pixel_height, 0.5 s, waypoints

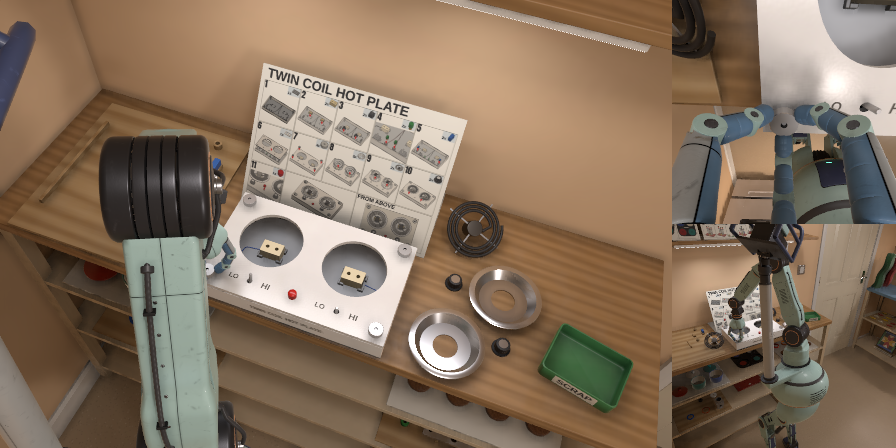R -198 954 598, 0 100 0, 67 0 -74, 23, tips 0 -19 146, 16 10 146, -17 9 146. Base. Camera 1030, 4 80 60, 100 -5 0

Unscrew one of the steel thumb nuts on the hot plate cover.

R206267076500369500484t500515493i483488489m517491490
